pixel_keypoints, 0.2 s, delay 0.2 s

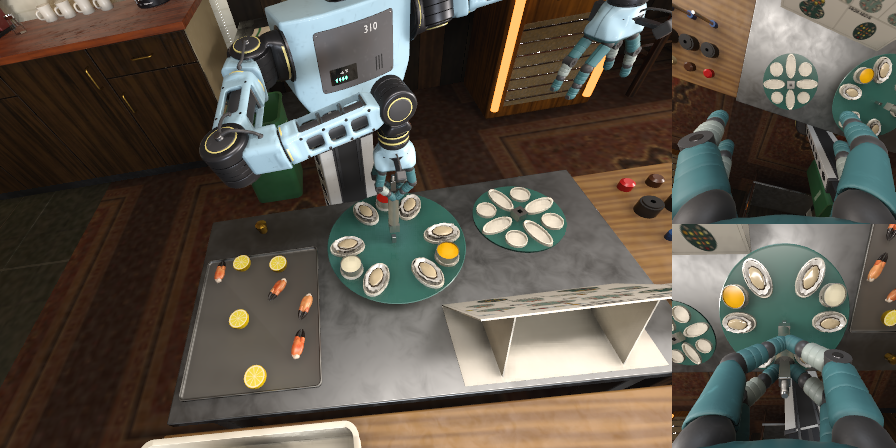R 132 -77 748, 15 63 76, -99 14 8, 0, tips 18 -3 129, 19 6 130, -19 11 131, -19 -10 131. L 506 -290 657, 15 62 77, -91 39 -14, 112, tips 19 66 131, 19 -66 131, -19 -66 131, -19 66 131. Base. Camera 824, -15 -63 -77

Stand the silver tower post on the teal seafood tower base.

R556386507561448506553450506t500525482i500462468m500460468r500539467 L783179500
